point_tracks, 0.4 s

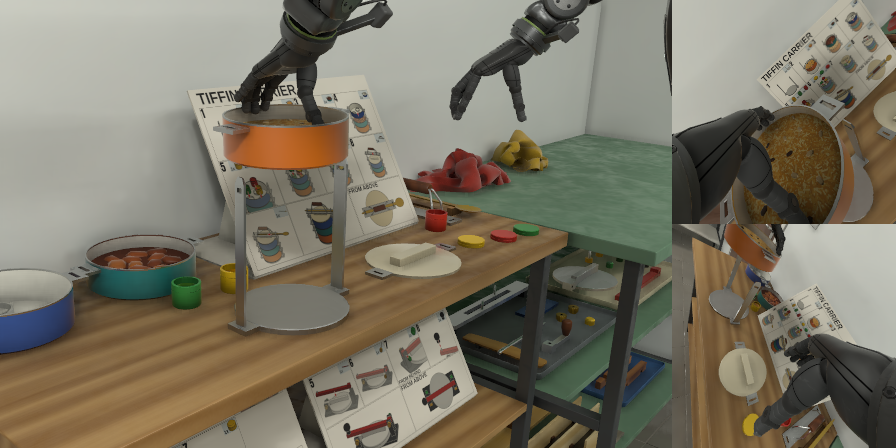R 238 -170 1161, -3 95 30, -100 -4 1, 81, tips 13 -10 103, 18 89 104, 3 89 105, -11 90 102, -24 88 86. L -52 -125 932, 3 94 35, 64 25 -73, 81, tips 4 23 94, 18 -110 89, 3 -111 91, -11 -111 88, -26 -105 70. Base. Camera 414, 3 -95 -29
0: (495.8, 33.7, 1.125)
1: (521.0, 114.5, 1.160)
2: (455.9, 112.3, 1.162)
3: (0.013, -0.010, 0.103)
4: (0.018, 0.089, 0.104)
5: (0.003, 0.089, 0.105)
6: (-0.011, 0.090, 0.102)
7: (-0.024, 0.088, 0.086)
10: (288.2, 23.5, 0.890)
11: (318.5, 129.2, 0.895)
12: (270.0, 116.9, 0.969)
13: (0.004, 0.023, 0.094)
14: (0.018, -0.110, 0.089)
15: (0.003, -0.111, 0.091)
16: (-0.011, -0.111, 0.088)
17: (-0.026, -0.105, 0.070)
base: (0.000, 0.000, 0.000)

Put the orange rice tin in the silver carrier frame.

0: (496.0, 33.5, 1.125)
1: (521.2, 114.4, 1.160)
2: (456.1, 112.1, 1.161)
10: (297.8, 47.9, 0.913)
11: (327.1, 150.9, 0.918)
12: (279.1, 137.1, 0.991)
13: (0.014, 0.049, 0.064)
14: (0.023, -0.122, 0.078)
16: (-0.017, -0.128, 0.069)
17: (-0.026, -0.106, 0.069)
